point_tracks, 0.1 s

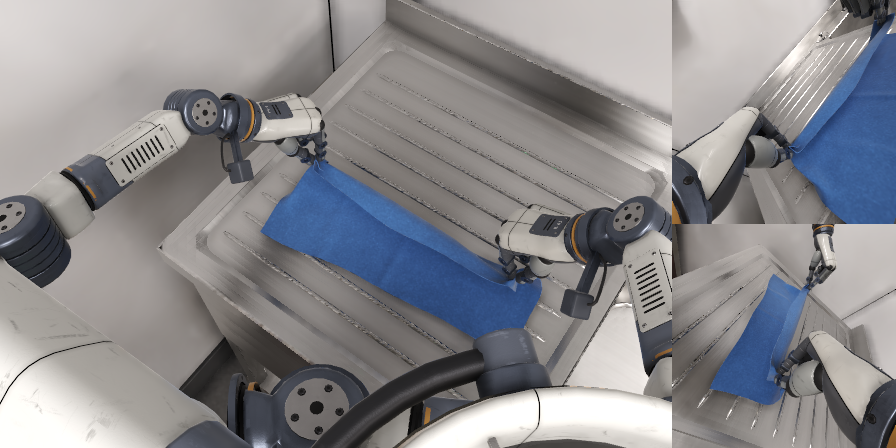R 241 65 853, 6 51 86, -78 -51 36, 0, tips 15 38 125, 17 51 126, 6 45 63, -10 43 56, -22 42 50. L -33 -103 968, 27 41 87, -87 49 4, 0, tips 14 -41 125, 16 -54 126, 6 -45 62, -10 -43 56, -22 -42 51. Camera 846, -5 -51 -86
0: (533.1, 226.6, 0.750)
1: (521.2, 275.7, 0.849)
2: (508.1, 267.7, 0.857)
3: (0.015, 0.038, 0.125)
4: (0.017, 0.051, 0.126)
5: (0.006, 0.045, 0.063)
6: (-0.010, 0.043, 0.056)
7: (-0.022, 0.042, 0.050)
10: (287.1, 111.3, 0.863)
11: (307.6, 158.6, 0.969)
12: (319.1, 152.2, 0.968)
13: (0.014, -0.041, 0.125)
14: (0.016, -0.054, 0.126)
15: (0.006, -0.045, 0.062)
16: (-0.010, -0.043, 0.056)
17: (-0.022, -0.042, 0.051)

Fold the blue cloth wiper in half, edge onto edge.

0: (531.6, 230.3, 0.743)
1: (519.9, 279.4, 0.843)
2: (506.5, 271.3, 0.850)
3: (0.016, 0.052, 0.120)
4: (0.019, 0.037, 0.120)
7: (-0.021, 0.041, 0.051)
10: (283.5, 113.6, 0.856)
11: (303.3, 162.3, 0.960)
12: (315.3, 156.2, 0.960)
13: (0.016, -0.057, 0.120)
14: (0.019, -0.037, 0.120)
16: (-0.010, -0.044, 0.056)
17: (-0.021, -0.042, 0.051)
